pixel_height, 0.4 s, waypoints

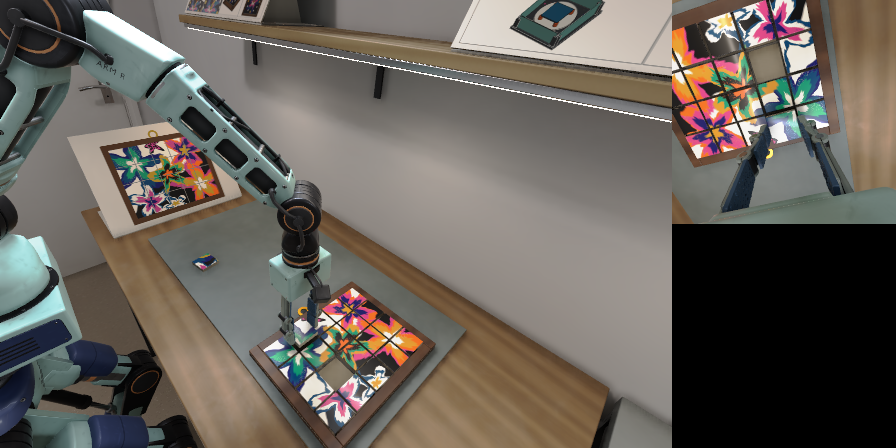R -39 535 419, 0 100 0, -72 0 -70, 48. Base. Camera 598, 3 56 83, 100 -6 0

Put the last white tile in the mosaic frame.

R300325061500500500492 B500500500
